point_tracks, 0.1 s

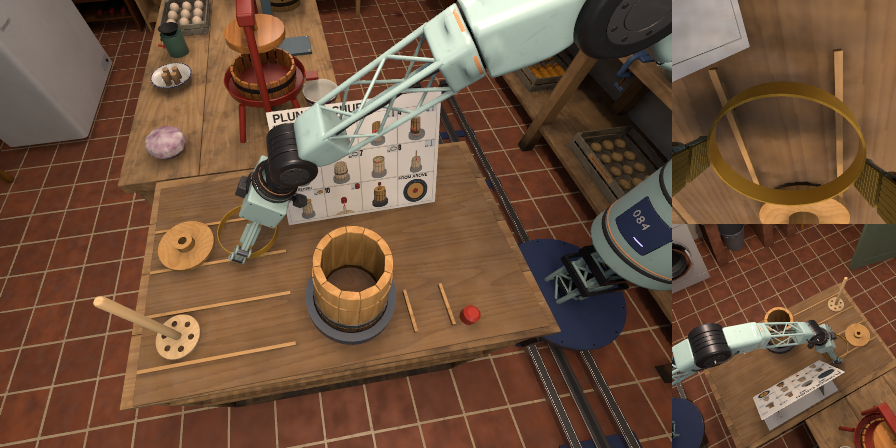R -239 14 828, -47 40 79, -12 86 -50, 156. Camera 1593, -2 -51 -86
0: (256.5, 208.3, 0.734)
1: (252.0, 200.6, 0.872)
2: (234.3, 258.9, 0.784)

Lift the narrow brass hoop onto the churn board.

0: (258.1, 211.8, 0.747)
1: (252.9, 205.0, 0.883)
2: (236.6, 259.6, 0.799)
